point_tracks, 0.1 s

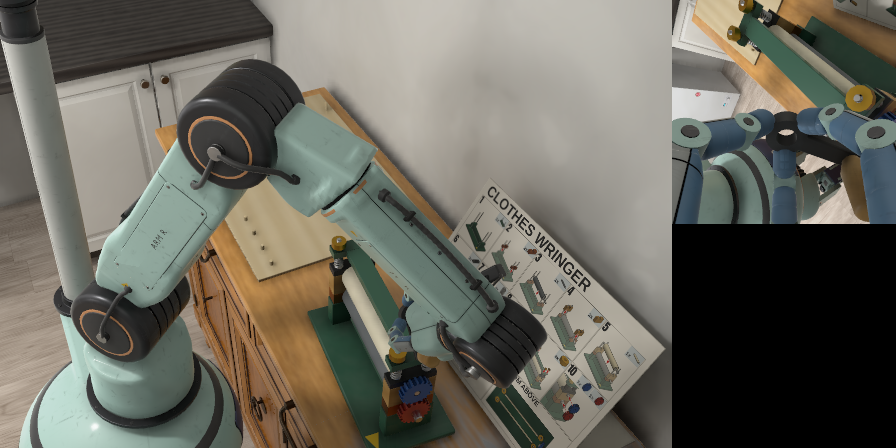R 105 123 1008, -27 0 96, 22 97 6, 21, tips 0 -16 145, 16 10 145, -18 11 146. Base. Camera 1061, 1 -74 -67
0: (447.0, 323.6, 0.892)
1: (407.9, 297.7, 1.006)
2: (414.3, 326.4, 1.009)
3: (0.000, -0.016, 0.145)
4: (0.016, 0.010, 0.145)
5: (-0.018, 0.011, 0.146)
base: (0.000, 0.000, 0.000)

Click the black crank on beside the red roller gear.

0: (446.5, 323.6, 0.892)
1: (408.7, 302.7, 1.007)
2: (412.8, 321.2, 1.008)
3: (-0.001, 0.006, 0.132)
4: (-0.017, -0.005, 0.121)
5: (0.017, -0.007, 0.119)
base: (-0.001, -0.028, -0.002)
